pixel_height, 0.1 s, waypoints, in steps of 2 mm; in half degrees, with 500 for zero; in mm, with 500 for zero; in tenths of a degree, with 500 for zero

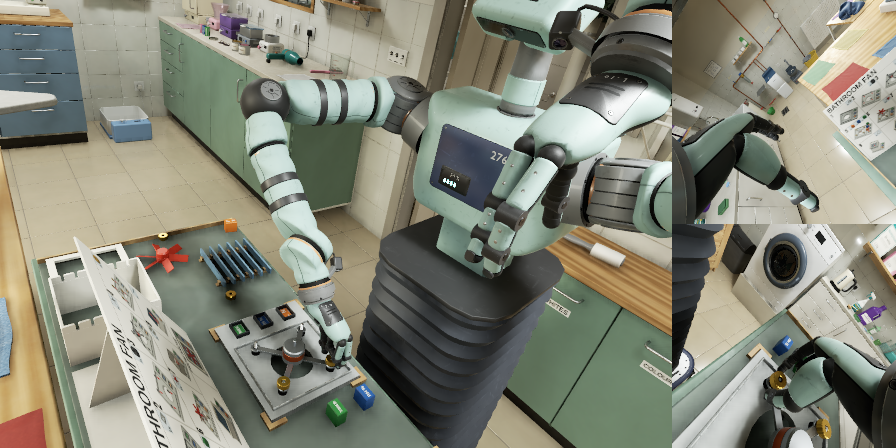R 76 608 562, -1 100 0, 61 1 -79, 15, tips 14 20 104, 15 59 105, 6 36 58. L 152 143 262, 0 100 0, 76 0 65, 81, tips 13 10 103, 18 -89 104, 3 -90 105. Base. Camera 1512, 7 51 86, 99 -14 0

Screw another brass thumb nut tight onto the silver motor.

R331356452500487500499t500500500i499500500m500500503 L521232684500500500500 B500500500
